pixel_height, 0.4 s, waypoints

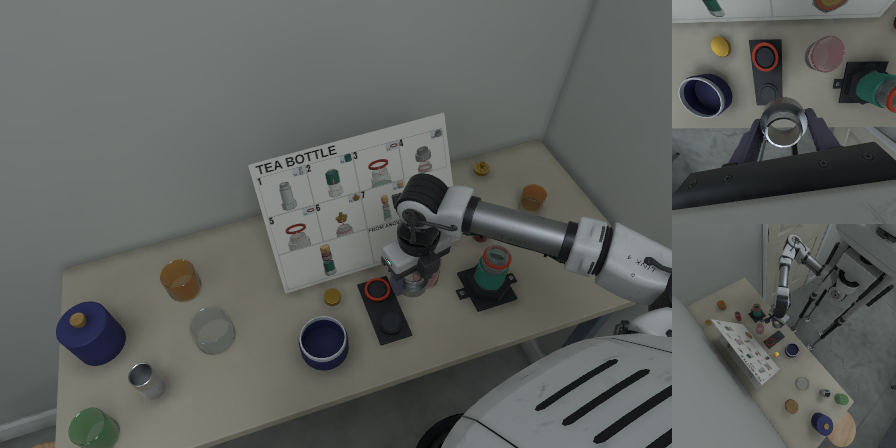R 94 788 472, 0 100 0, 87 0 50, 57. Base. Camera 951, -5 79 61, 100 6 0

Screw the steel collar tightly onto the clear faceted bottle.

R481247180500519500490 B500500500
